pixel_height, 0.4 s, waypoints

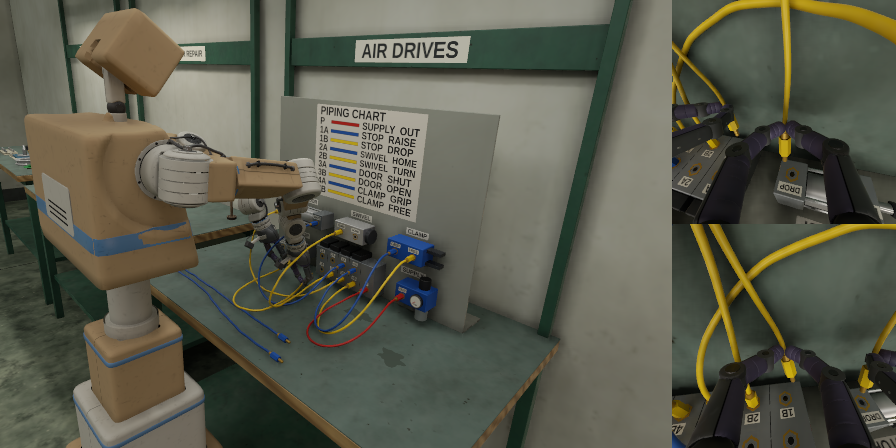R -74 606 1250, 14 93 34, -70 -14 70, 0, tips 0 -8 146, 0 9 147. L -151 583 1323, 42 90 7, -67 26 69, 0, tips 0 10 147, 0 -6 147. Base. Camera 631, 2 31 95, 100 -6 0

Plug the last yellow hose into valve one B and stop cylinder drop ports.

R302279025500500500499t500514493i500478489 L281263048500500500501t500485493i500520490 B500500500
